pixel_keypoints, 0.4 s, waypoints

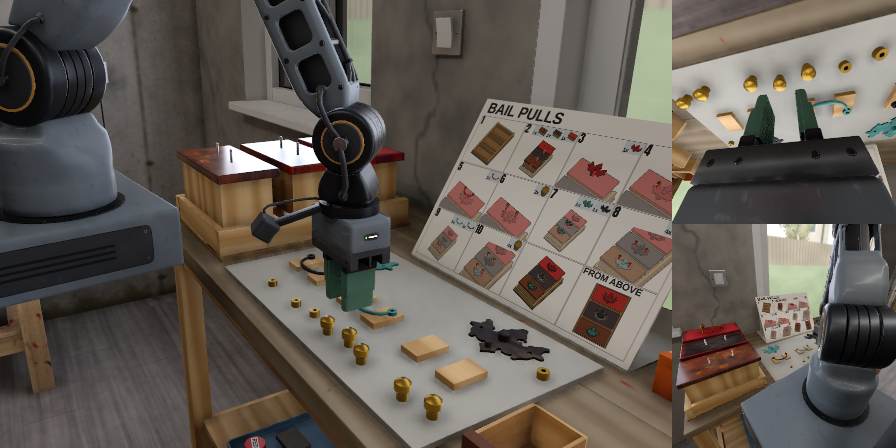R 16 82 691, 0 95 32, -47 -28 83, 28. Base. Camera 376, 0 -95 -32

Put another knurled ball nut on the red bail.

R512518515521669515501644514 B500500500
